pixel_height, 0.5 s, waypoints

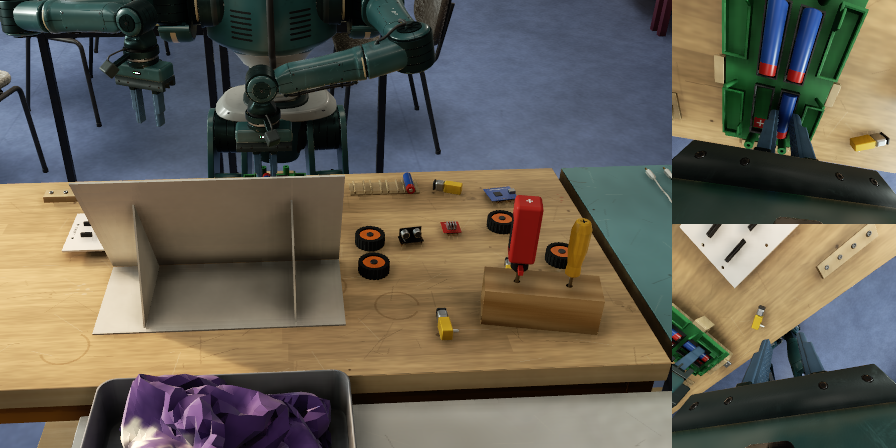R -382 672 1465, 0 100 0, -93 0 37, 35. L -145 784 1413, 0 100 0, -100 0 -5, 17. Base. Camera 844, 0 54 84, 100 0 0

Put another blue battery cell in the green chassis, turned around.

R150117172 L266176064500501500492 B499500500
